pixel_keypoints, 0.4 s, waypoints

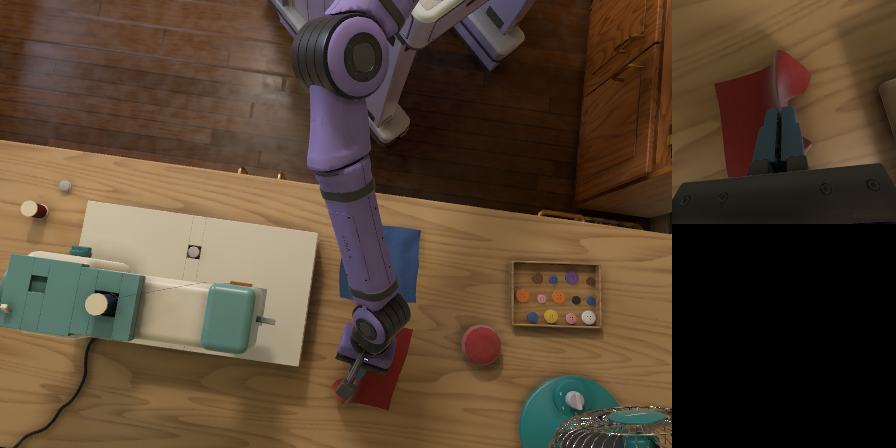R 40 272 1066, -19 65 74, -95 -31 3, 2. Camera 1149, 1 -12 -99

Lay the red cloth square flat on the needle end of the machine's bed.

R553679370542735382526726382
